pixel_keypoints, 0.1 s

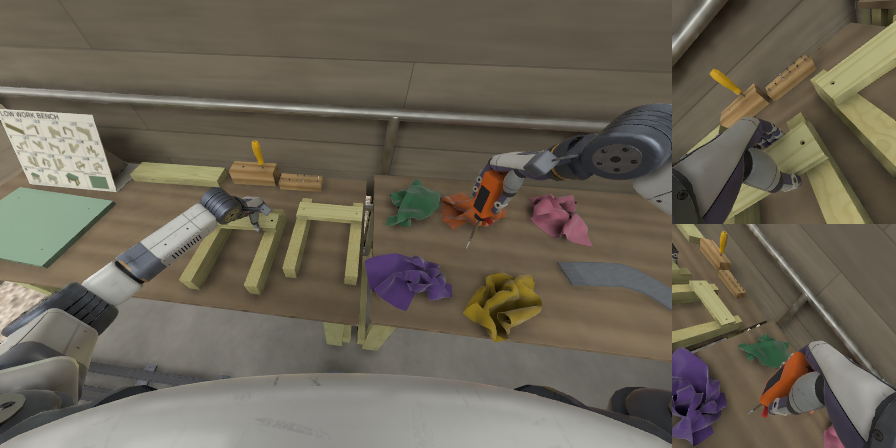R 334 -58 498, 0 62 79, -25 -76 60, 38, tips 12 16 128, 21 69 129, 2 68 125, -10 42 58, -22 41 53. L -259 -6 773, 0 61 79, -9 79 -61, 58, tips 16 -18 127, 22 -91 126, 4 -91 128, -12 -94 122, -27 -92 108. Base. Head 0 52. Camera 684, 0 -62 -79

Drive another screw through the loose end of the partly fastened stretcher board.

R684388497656469507643449489t501521498i500493499m501485494r500500500l500500500 L413460501421507507426486495t500457488i500521500m501522497r500500500l499497499 B500500500 E499500
